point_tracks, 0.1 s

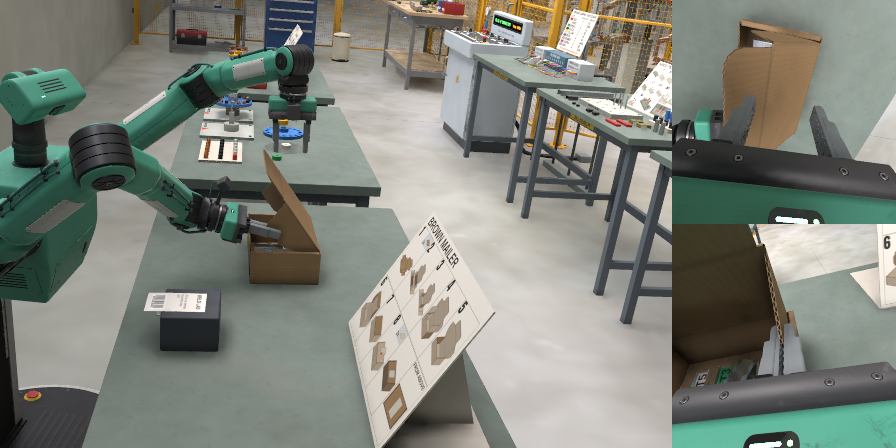R -139 20 1667, 94 26 21, 9 40 -91, 2. L -110 -186 1771, -7 93 36, 99 1 15, 59. Base. Camera 760, 8 -93 -36
0: (223.0, 218.1, 1.642)
1: (274.2, 229.8, 1.677)
2: (274.3, 233.8, 1.657)
10: (291.8, 97.1, 1.727)
11: (305.9, 146.7, 1.777)
12: (273.2, 145.8, 1.765)
base: (0.000, 0.000, 0.000)

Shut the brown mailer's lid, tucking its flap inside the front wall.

0: (223.0, 218.5, 1.642)
1: (274.3, 230.1, 1.676)
2: (274.4, 233.7, 1.658)
10: (291.4, 99.3, 1.719)
11: (305.8, 148.9, 1.768)
12: (273.0, 148.2, 1.756)
